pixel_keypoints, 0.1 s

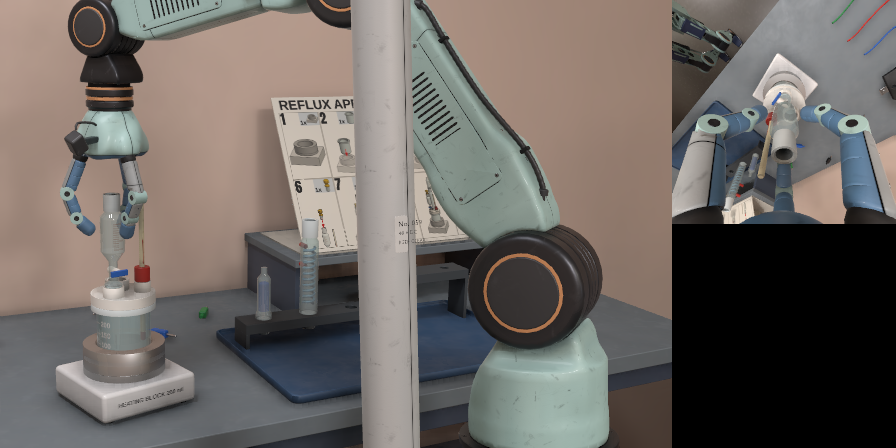R -291 0 1249, -2 98 19, -72 -15 68, 43, tips 0 -30 147, 25 15 146, -25 15 146. Base. Camera 1403, 3 -98 -21

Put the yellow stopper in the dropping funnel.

R275350498i500500500m500500500 B500500500
